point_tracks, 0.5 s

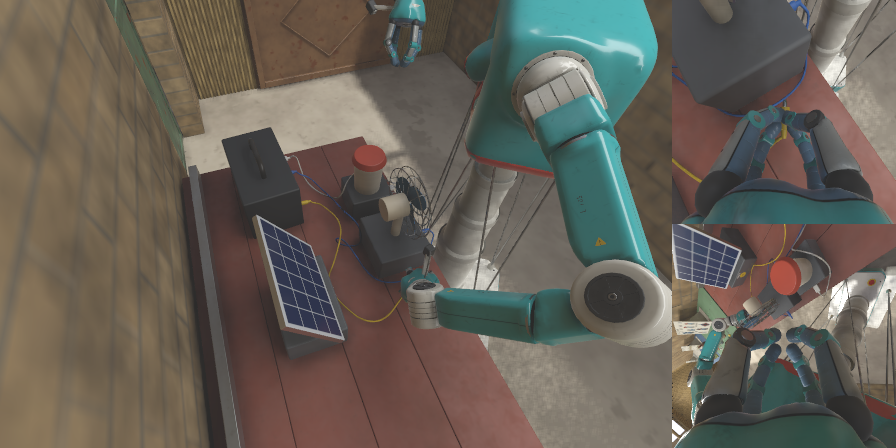R 149 -380 853, -12 92 36, 91 -5 42, 13, tips 0 -14 123, 13 0 123, 0 13 123, -14 0 123. L 192 133 874, 13 -6 99, 82 -56 -14, 2, tips 0 3 121, 6 0 123, 0 -13 121, -13 0 121. Base. Camera 848, -1 -60 -80
0: (408.9, 1.2, 0.810)
1: (393.1, 59.1, 0.847)
2: (404.9, 61.0, 0.860)
3: (0.000, -0.014, 0.123)
4: (0.013, 0.000, 0.123)
5: (0.000, 0.013, 0.123)
6: (-0.014, 0.000, 0.123)
10: (420.7, 291.3, 0.755)
11: (419.4, 276.2, 0.872)
12: (411.4, 281.3, 0.876)
13: (0.000, 0.003, 0.121)
14: (0.006, 0.000, 0.123)
15: (0.000, -0.013, 0.121)
16: (-0.013, 0.000, 0.121)
base: (0.000, 0.000, 0.000)

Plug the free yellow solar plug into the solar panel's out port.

0: (409.0, 1.1, 0.810)
1: (393.2, 59.1, 0.846)
2: (405.1, 61.0, 0.860)
3: (0.000, -0.013, 0.123)
4: (0.012, 0.000, 0.123)
10: (426.1, 307.7, 0.760)
11: (397.5, 284.3, 0.869)
12: (393.5, 291.7, 0.868)
13: (0.000, -0.013, 0.108)
14: (-0.024, 0.000, 0.098)
15: (0.000, 0.014, 0.101)
16: (0.013, 0.000, 0.103)
